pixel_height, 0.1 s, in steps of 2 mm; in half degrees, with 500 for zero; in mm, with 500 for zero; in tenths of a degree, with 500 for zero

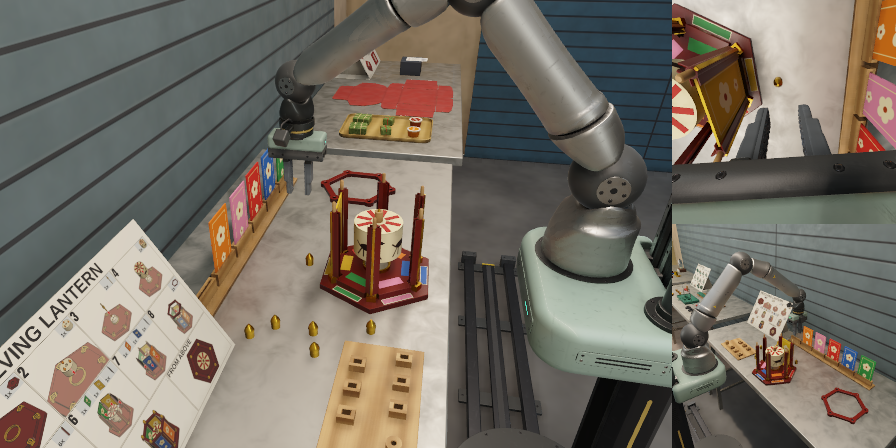R -80 483 953, -1 100 1, -98 -1 18, 28. Base. Camera 1514, 0 52 86, 100 0 0

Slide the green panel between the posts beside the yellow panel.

R269187513500501500500
